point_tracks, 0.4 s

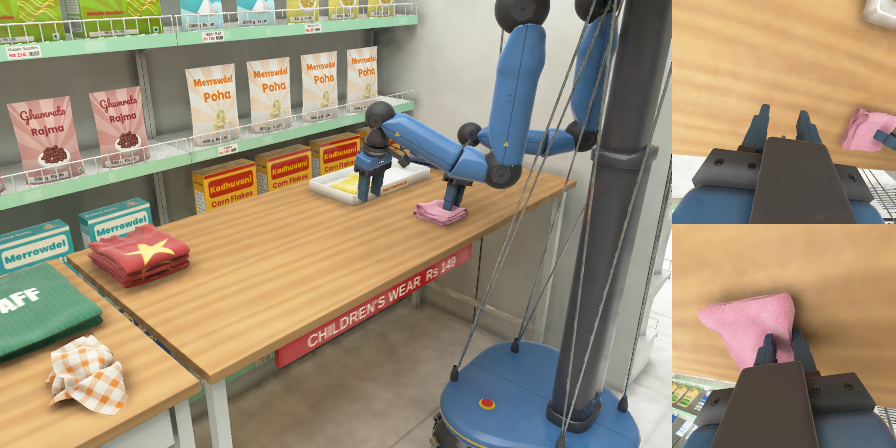R 353 -53 1711, -22 96 19, 71 2 71, 26. L 90 -83 1502, -9 82 57, 71 -35 61, 40. Base. Camera 1454, -1 -92 -40
0: (460.1, 167.6, 1.688)
1: (445.7, 205.4, 1.694)
2: (454.1, 206.0, 1.727)
10: (373.9, 152.7, 1.434)
11: (375.7, 188.8, 1.521)
12: (360.6, 195.8, 1.484)
base: (0.000, 0.000, 0.000)

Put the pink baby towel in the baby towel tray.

0: (460.9, 168.8, 1.693)
1: (445.8, 205.9, 1.696)
2: (452.4, 207.3, 1.723)
10: (373.7, 152.7, 1.434)
11: (375.5, 188.8, 1.521)
12: (360.4, 195.9, 1.484)
